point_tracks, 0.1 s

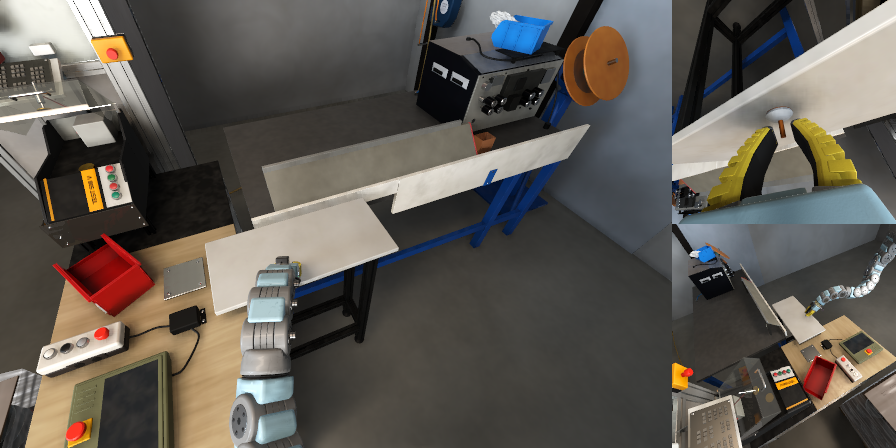R -145 131 886, -4 -4 100, -100 4 -4, 23. Base. Camera 768, 0 -68 -74
0: (281.8, 274.0, 0.766)
1: (294.5, 265.3, 0.886)
2: (280.5, 265.9, 0.885)
base: (0.000, 0.000, 0.000)

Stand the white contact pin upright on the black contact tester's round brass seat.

0: (281.7, 274.0, 0.766)
1: (290.9, 265.5, 0.886)
2: (283.9, 265.8, 0.885)
